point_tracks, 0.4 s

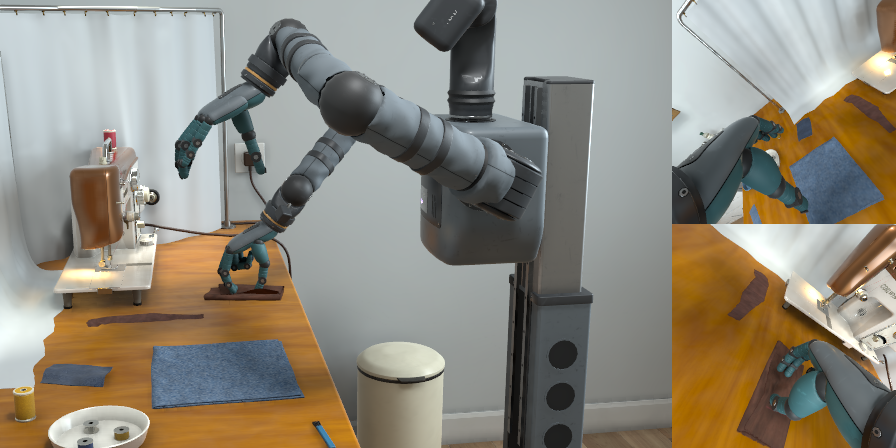R -183 126 1790, 0 98 22, -100 -1 3, 35, tips 15 22 124, 24 71 125, 6 72 125, -10 40 66, -21 39 59. L -176 -87 1372, 0 97 22, 99 -4 16, 96, tips 15 12 123, 21 -106 124, 4 -106 125, -13 -107 122, -28 -104 102. Camera 545, 0 -97 -22
0: (243.4, 227.5, 1.763)
1: (258.2, 285.4, 1.789)
2: (231.3, 285.2, 1.790)
3: (0.015, 0.022, 0.124)
4: (0.024, 0.071, 0.125)
5: (0.006, 0.072, 0.125)
6: (-0.010, 0.040, 0.066)
7: (-0.021, 0.039, 0.059)
10: (219.3, 89.0, 1.345)
11: (259.1, 166.1, 1.381)
12: (183.7, 168.1, 1.363)
13: (0.015, 0.012, 0.123)
14: (0.021, -0.106, 0.124)
15: (0.004, -0.106, 0.125)
16: (-0.013, -0.107, 0.122)
17: (-0.028, -0.104, 0.102)

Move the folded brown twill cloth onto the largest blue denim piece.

0: (243.6, 231.5, 1.764)
1: (258.3, 289.4, 1.790)
2: (231.4, 289.2, 1.791)
4: (0.024, 0.072, 0.125)
6: (-0.010, 0.040, 0.065)
10: (219.5, 89.0, 1.345)
11: (259.2, 166.1, 1.381)
12: (183.8, 168.0, 1.363)
